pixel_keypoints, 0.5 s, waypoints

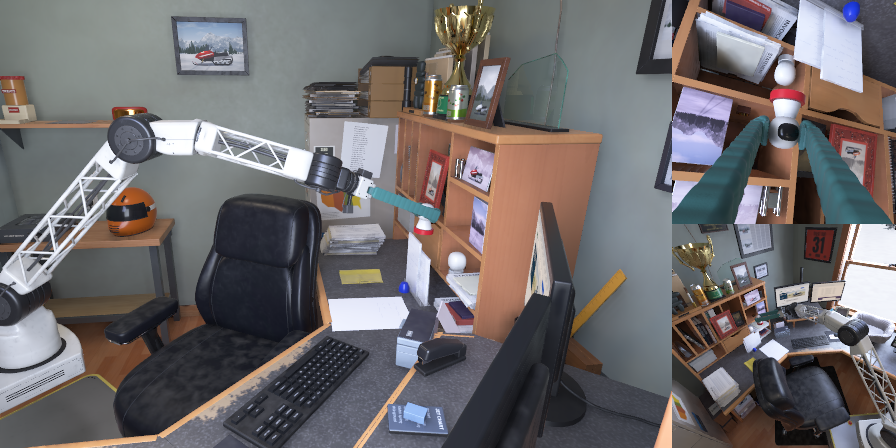R 291 -41 1396, 79 25 56, -49 -28 82, 52. Camera 771, 1 -95 -32

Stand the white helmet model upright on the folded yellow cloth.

R528488600554498618541493602
